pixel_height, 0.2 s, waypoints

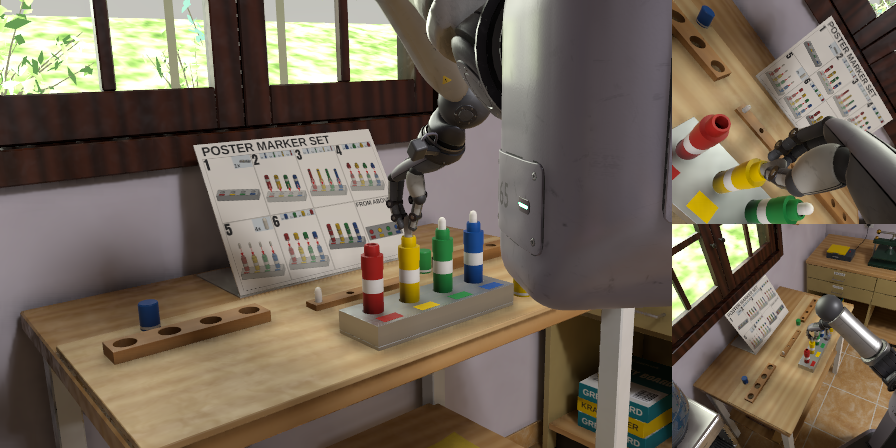R 98 201 928, 0 100 4, -59 -3 81, 4, tips 13 33 104, 20 49 105, 5 49 105, -9 36 47. Base. Camera 365, -1 21 98, 100 4 0

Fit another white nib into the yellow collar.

R408223162500500500496t499508497i499496499m500495498r500499501
